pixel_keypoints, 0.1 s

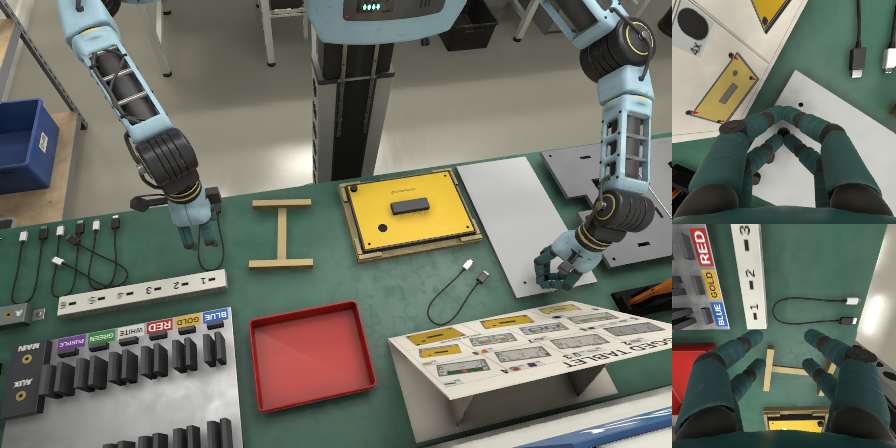R -258 11 785, -5 50 86, -21 -85 48, 42, tips 19 -30 131, 19 29 131, -19 29 131, -19 -29 131. L 453 114 868, -20 62 76, -67 -65 35, 0, tips 19 3 130, 19 -5 131, -19 -8 131, -19 7 131. Base. Camera 1631, 5 -51 -86

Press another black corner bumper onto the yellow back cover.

R351455501368529498367484502t500500499i500500500m500500500r500500500 L751521478708566480717575480t500471479i500542462m500543462r500457462 B500500500
